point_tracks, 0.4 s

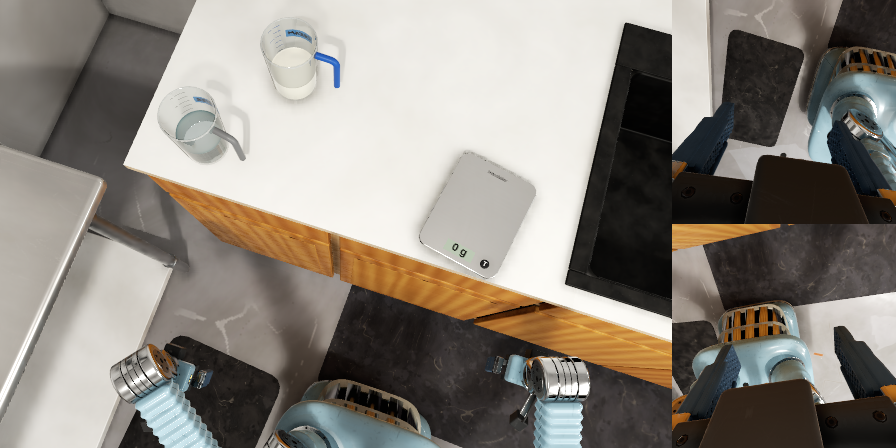R 365 303 1065, 1 23 97, 95 30 -8, 94. L -307 290 1048, 1 23 97, 95 30 -8, 94. Camera 1950, -1 -23 -97
0: (535.5, 374.8, 0.949)
1: (486.9, 362.8, 1.070)
2: (541.6, 381.0, 1.061)
10: (162.0, 369.8, 0.931)
11: (208.3, 376.7, 1.043)
12: (155.7, 358.2, 1.053)

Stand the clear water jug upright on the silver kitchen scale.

0: (537.2, 375.2, 0.940)
1: (488.0, 363.0, 1.062)
2: (543.1, 381.4, 1.052)
10: (160.3, 370.2, 0.923)
11: (207.2, 377.1, 1.035)
12: (154.1, 358.4, 1.044)
